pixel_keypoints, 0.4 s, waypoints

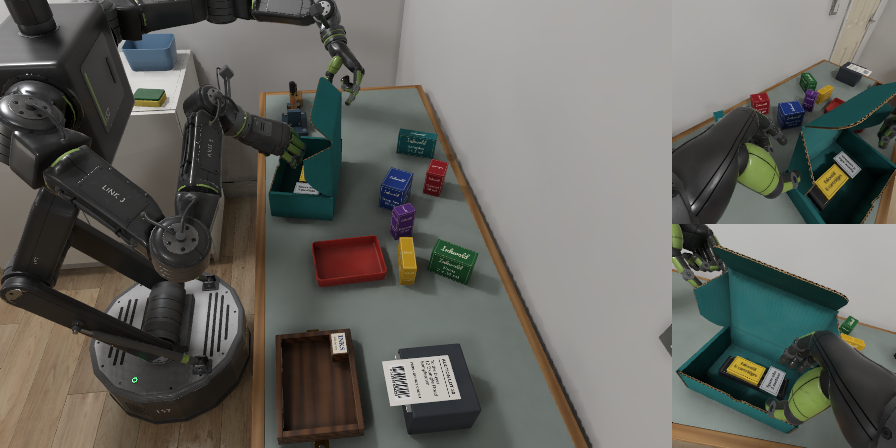R -126 -165 1041, 9 37 93, 100 0 -9, 52, tips 15 14 124, 21 81 125, 5 82 125, -12 83 122, -28 82 109. L 7 -317 1145, -30 95 11, -90 -32 30, 24, tips 15 -20 124, 15 -74 125, 6 -43 74, -10 -40 66, -21 -39 59. Base. Camera 789, 1 -69 -72

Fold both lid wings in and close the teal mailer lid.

R426380412421410426449408433t500506500i500495500m500496500r500493500l500496500 L516240499493307500511314498t500500500i500501500m500500500r500499499l501500500 B500500500
